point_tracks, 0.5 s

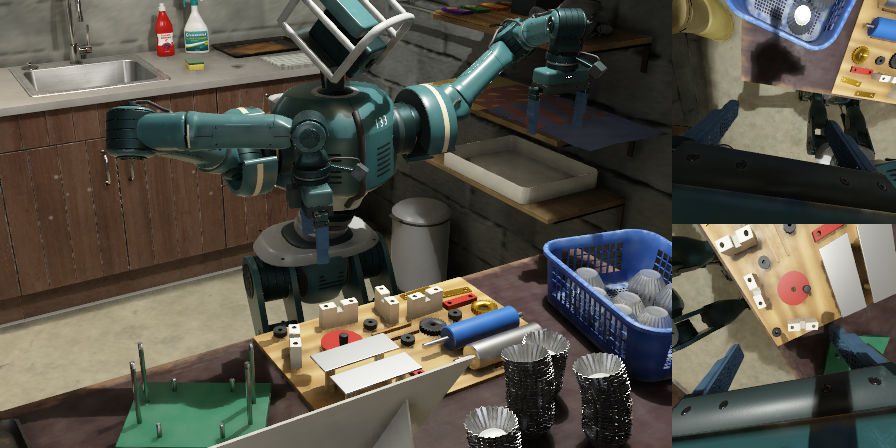R -38 32 1434, 3 90 44, 25 42 -87, 110. L 462 -210 1682, 0 91 41, -90 18 -39, 110. Base. Camera 851, 0 -91 -42
0: (311.0, 179.1, 1.382)
1: (306.3, 225.4, 1.491)
2: (322.5, 257.1, 1.377)
10: (560.9, 66.9, 1.632)
11: (529.4, 127.4, 1.656)
12: (578.3, 119.3, 1.708)
base: (0.000, 0.000, 0.000)

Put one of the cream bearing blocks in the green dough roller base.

0: (308.7, 180.7, 1.380)
1: (303.1, 230.3, 1.479)
2: (316.9, 256.4, 1.383)
10: (560.8, 66.8, 1.632)
11: (529.4, 127.3, 1.657)
12: (578.3, 119.2, 1.708)
base: (0.000, 0.000, -0.001)
